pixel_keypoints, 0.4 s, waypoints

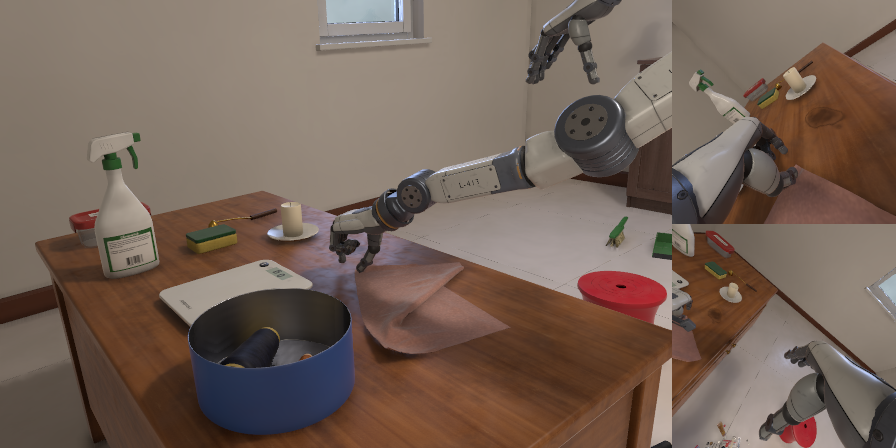R 398 -259 947, 6 95 31, -59 -22 78, 96, tips 15 -12 123, 21 106 124, 4 106 125, -13 107 122, -28 104 102. L 30 69 992, -16 86 48, 77 41 -48, 12, tips 17 -28 124, 15 -68 126, 7 -43 74, -10 -40 66, -21 -39 60. Camera 395, -6 -95 -31

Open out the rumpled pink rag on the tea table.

R727171500754280500694280500 L527473500523565498507551501t496506501i500500500m500500500l500500499
